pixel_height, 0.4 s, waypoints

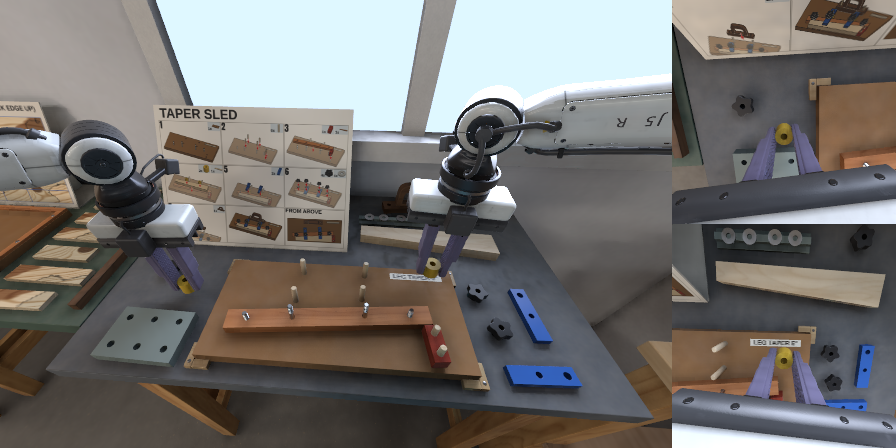R 172 364 286, 1 100 0, 98 -1 -19, 27. L -277 397 276, 0 100 0, 100 0 2, 26. Base. Camera 440, 0 67 74, 100 0 0

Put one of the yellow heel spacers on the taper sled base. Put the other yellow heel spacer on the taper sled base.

R369272101500497501473 L186281042500500500474
